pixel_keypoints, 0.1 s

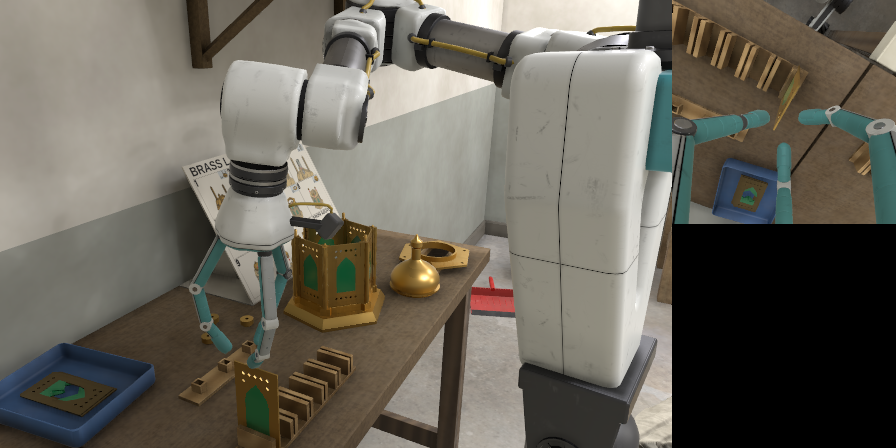R -107 146 652, -12 91 40, -53 28 -80, 34, tips 0 -24 200, 21 12 200, -20 12 200. Base. Camera 511, -1 -94 -33

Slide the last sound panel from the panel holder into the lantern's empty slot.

R421547498430664500401699492t500500500i500500500m500500500 B500500500
